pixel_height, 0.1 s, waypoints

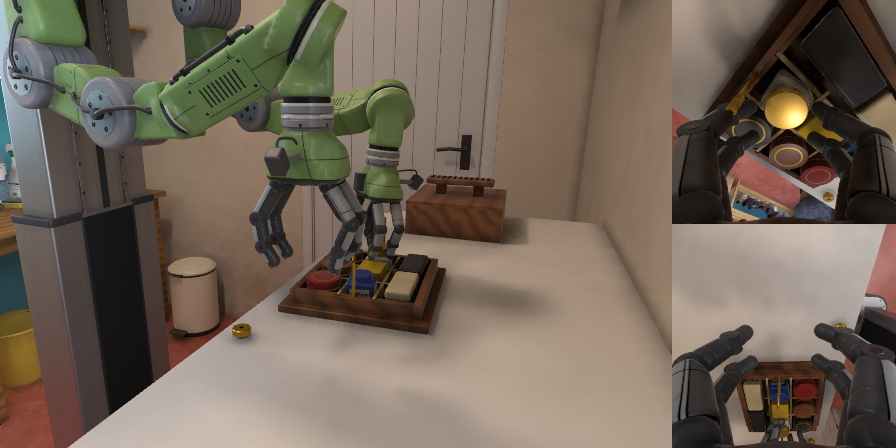R -32 184 538, 0 100 0, -95 0 31, 61, tips 19 -38 146, 18 38 147, -18 37 147, -18 -38 146. L 67 266 829, -10 99 -4, 40 0 -92, 54, tips 18 35 147, 18 -35 147, -18 -35 146, -18 34 146. Base. Camera 333, 0 26 97, 100 0 0

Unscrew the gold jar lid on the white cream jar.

R308254149500501500499t500500500i500500500m500500499r500501500 L371244069500500500491t500495500i500505500m500505500r500495500 B500500500
